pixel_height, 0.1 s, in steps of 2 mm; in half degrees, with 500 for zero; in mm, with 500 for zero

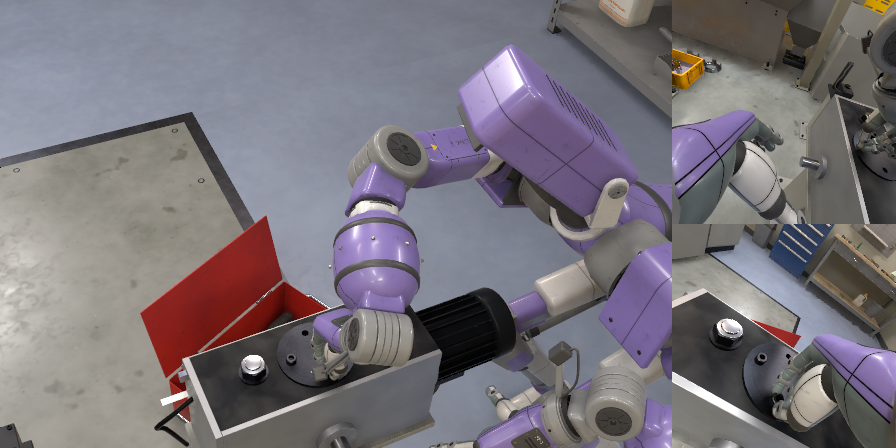R 38 1049 739, 0 100 0, -39 0 92, 0, tips 14 37 123, 24 59 126, 5 44 121, -10 42 57. L 223 1014 628, -38 66 64, 68 -27 68, 96, tips 15 12 123, 21 -106 124, 4 -106 125, -13 -107 122. Camera 1690, 3 71 70, 100 -4 0

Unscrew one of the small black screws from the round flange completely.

R329367319500493500500t506528487i496480492m500502502r500500500 L464422338500500500500
